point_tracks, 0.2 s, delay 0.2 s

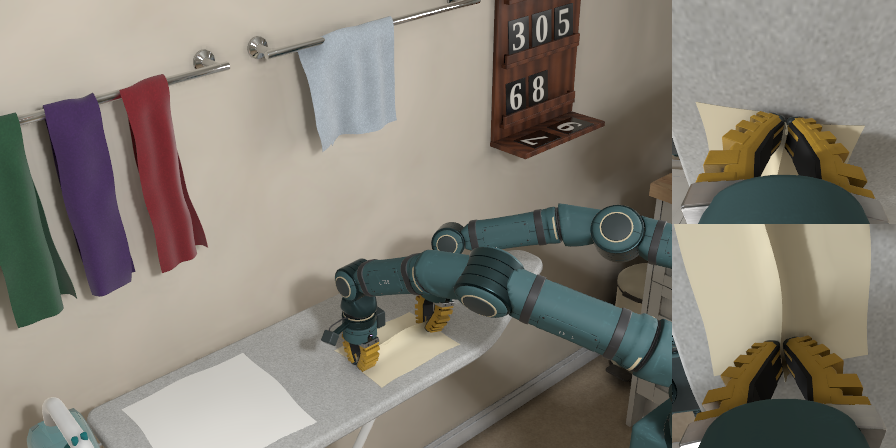R 204 219 1789, -19 94 29, -58 -35 73, 1. L 53 282 1695, 6 88 47, -59 -35 73, 2. Camera 1940, -6 -88 -47
0: (440.8, 272.5, 1.754)
1: (431.4, 324.9, 1.782)
2: (425.1, 320.8, 1.797)
10: (357.7, 311.0, 1.639)
11: (357.3, 356.7, 1.703)
12: (363.7, 361.6, 1.687)

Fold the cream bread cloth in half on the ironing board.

0: (440.4, 264.8, 1.745)
1: (430.7, 317.5, 1.774)
2: (424.2, 313.2, 1.789)
10: (357.6, 302.4, 1.632)
11: (356.9, 348.5, 1.696)
12: (363.0, 353.2, 1.681)
